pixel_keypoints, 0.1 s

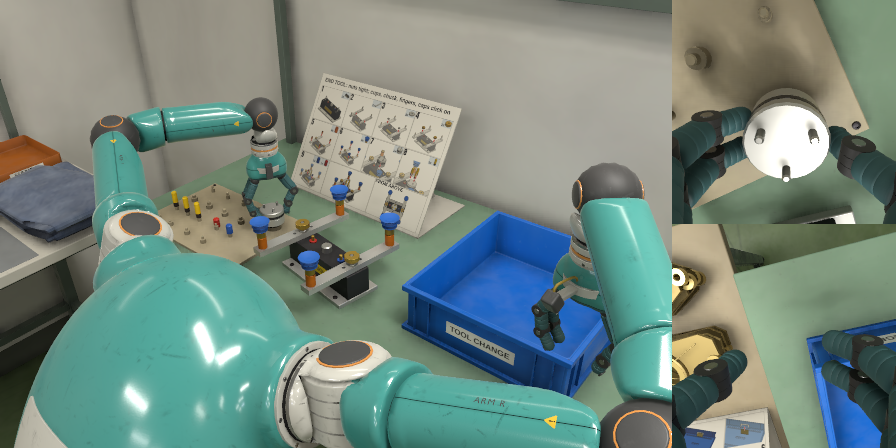R 318 166 836, 5 85 52, -61 -39 69, 51, tips 0 -34 145, 12 34 147, -12 34 147. L -150 -32 1463, 4 85 52, 96 -17 22, 47, tips 0 35 145, 12 -29 146, -12 -29 146. Camera 774, -4 -85 -52

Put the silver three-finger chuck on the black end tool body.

R752576500t500500500i500500500m500500500 L429389487445458486422463488t500480495i500515496m500516496
